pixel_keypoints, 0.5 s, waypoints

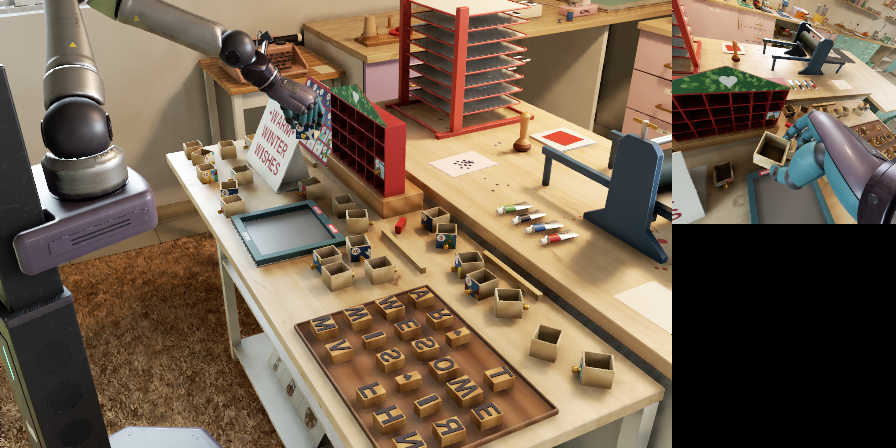R -68 -223 1543, 11 66 74, 97 9 -23, 24, tips 15 20 124, 15 73 125, 6 45 63, -10 43 56, -22 42 51. Base. Camera 788, -3 -87 -49

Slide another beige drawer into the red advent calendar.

R455267582469330572476334566t502520496i503480495m500500500r500500500l500500500 B500500500
